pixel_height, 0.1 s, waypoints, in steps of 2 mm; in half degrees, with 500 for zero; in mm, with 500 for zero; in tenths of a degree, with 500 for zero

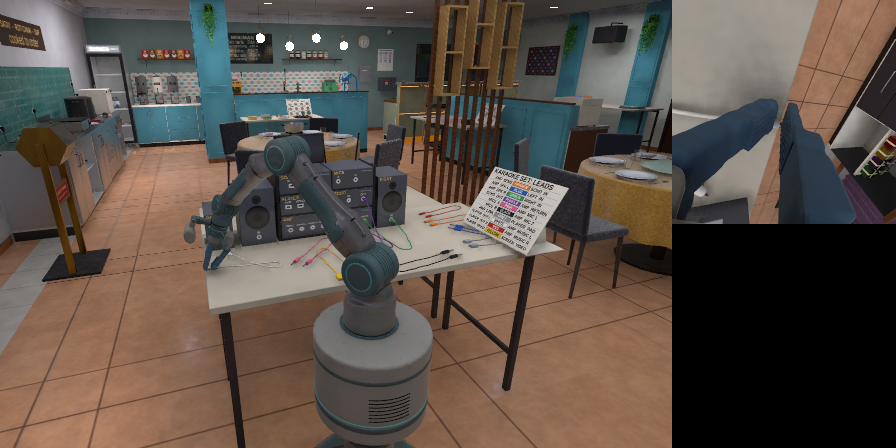R -479 683 1351, -34 94 -5, -89 -34 -29, 9. Base. Camera 1511, 0 36 93, 100 1 0

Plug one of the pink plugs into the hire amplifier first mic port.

R214263416500501497501 B500500500
